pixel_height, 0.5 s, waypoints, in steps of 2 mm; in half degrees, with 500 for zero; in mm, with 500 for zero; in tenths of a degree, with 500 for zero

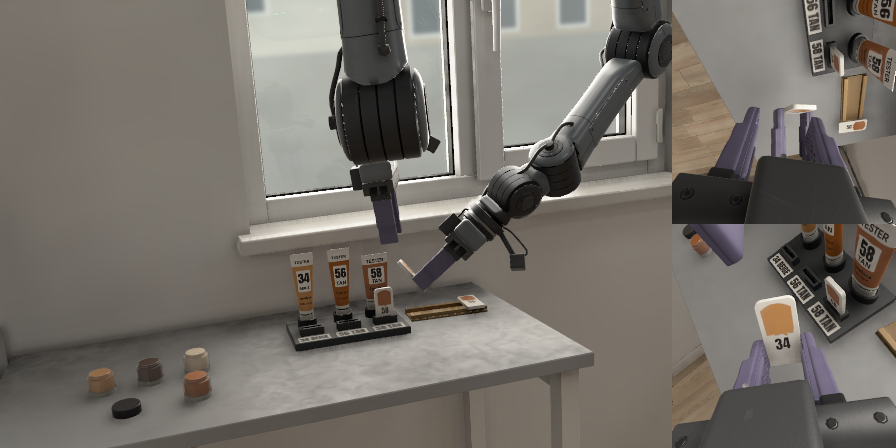R 121 335 1117, -76 65 1, 17 19 97, 33. L 70 245 1101, 11 99 3, 19 -5 98, 47. Base. Camera 1211, -2 20 98, 100 8 0

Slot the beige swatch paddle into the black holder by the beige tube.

R417276444523484522467 L394236479494480493500 B500501500
